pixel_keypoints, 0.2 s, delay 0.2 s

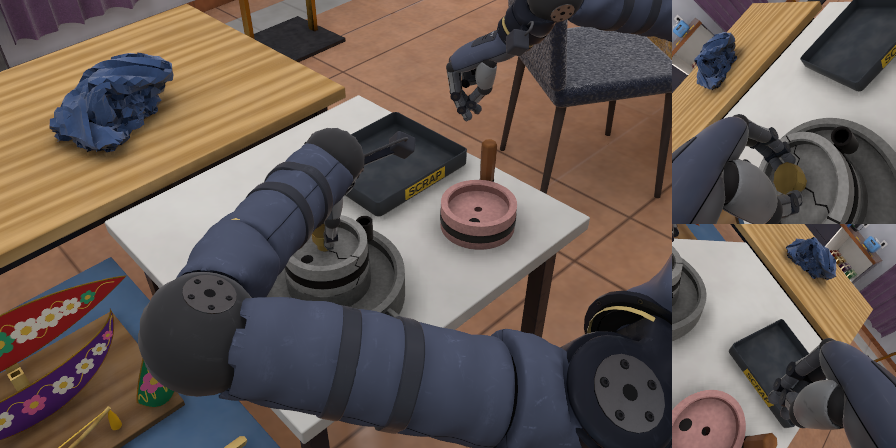R 210 -176 1087, 8 76 65, -88 -25 40, 0, tips 15 57 119, 23 48 124, 5 39 119, -10 43 56, -22 42 51. L -18 11 994, 8 76 65, 42 57 -71, 26, tips 14 -26 124, 24 -66 125, 6 -66 126, -10 -43 56, -22 -42 51. Camera 785, -8 -76 -65

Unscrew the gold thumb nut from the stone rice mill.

R636224500t507529478i495482490m499490493r500500500l500500500 L479409501496515511477507490t502482495i498510498m499510496r500500500l501501501
